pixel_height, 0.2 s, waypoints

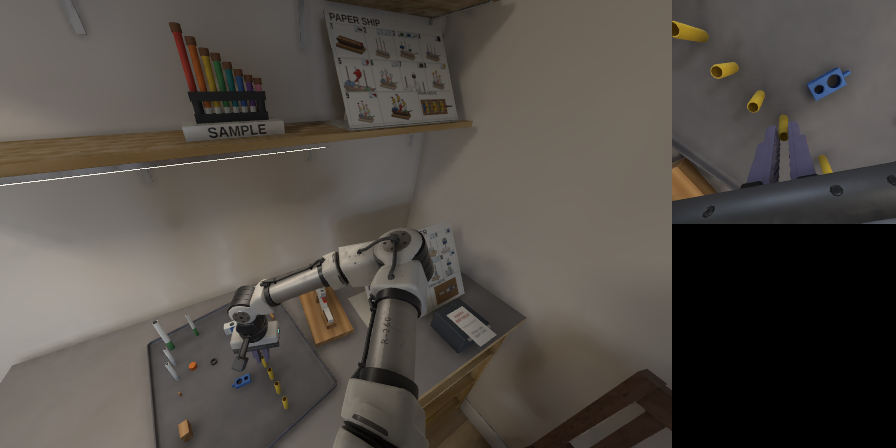R -205 644 341, 0 100 1, -98 0 -18, 11. Base. Head 0 31. Camera 698, 0 52 85, 100 0 0

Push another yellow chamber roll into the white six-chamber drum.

R261351075500500500499 B500500500 E501499
